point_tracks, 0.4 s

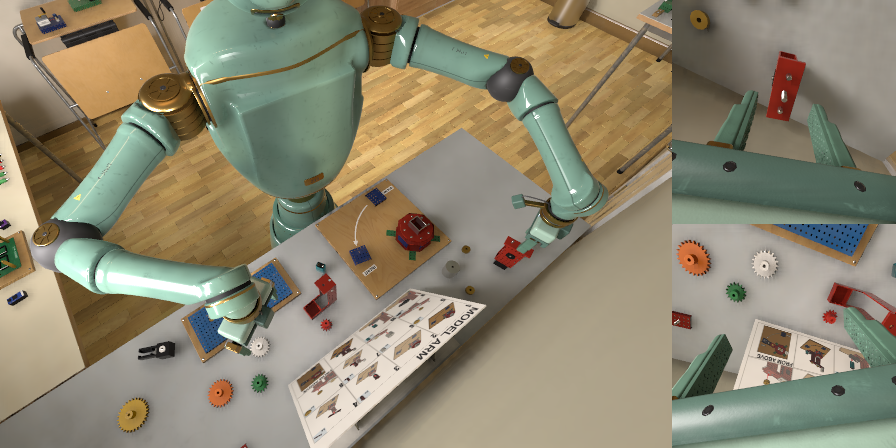R -159 204 671, 2 50 87, 36 -81 46, 110. L 494 42 833, 2 49 87, 60 -70 38, 50. Base. Camera 913, -1 -49 -87
0: (243.1, 305.4, 0.566)
1: (243.0, 352.3, 0.641)
2: (272.4, 292.7, 0.700)
10: (552.9, 215.4, 0.729)
11: (531.2, 229.6, 0.847)
12: (521.1, 249.1, 0.820)
base: (0.000, 0.000, 0.000)

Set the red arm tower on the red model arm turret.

0: (243.0, 305.3, 0.566)
1: (243.0, 352.2, 0.641)
2: (272.4, 292.6, 0.700)
10: (544.2, 223.1, 0.759)
11: (524.5, 235.7, 0.877)
12: (514.5, 254.7, 0.850)
